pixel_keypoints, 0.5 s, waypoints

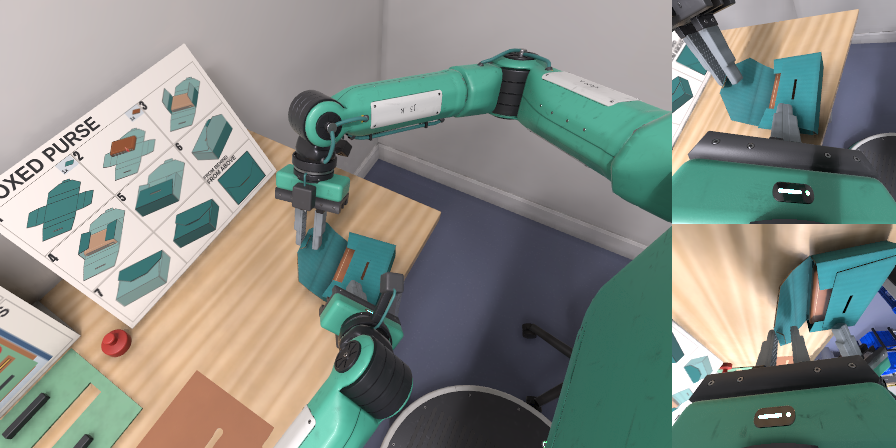R -47 26 675, -9 87 48, 94 24 -25, 20. L 30 108 645, -5 -32 95, 85 48 21, 0. Base. Camera 645, -6 -56 -82

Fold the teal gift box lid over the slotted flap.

R478425497462517498486526495 L526659502523601502510591501 B500500500
